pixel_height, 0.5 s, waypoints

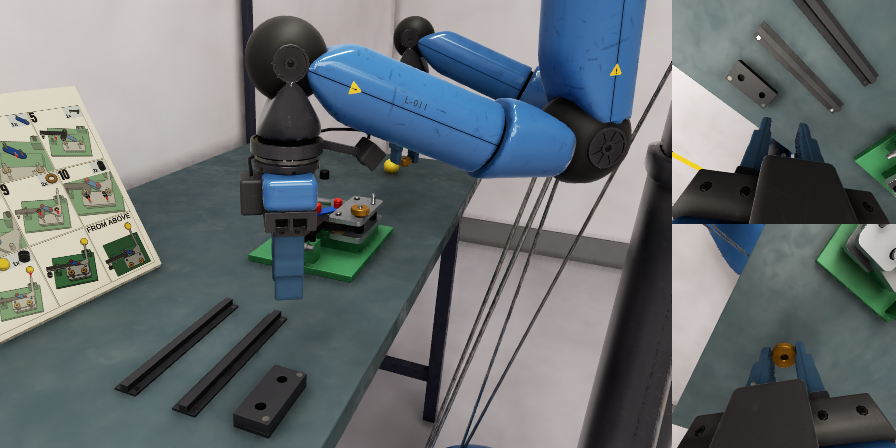R 144 261 1022, 0 100 1, -92 0 -39, 28. L -45 264 499, -1 100 0, -17 0 99, 32. Base. Camera 379, 1 37 93, 100 -3 0

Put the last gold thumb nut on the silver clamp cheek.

R388166120499435500494 L286277115500500500500 B500500500
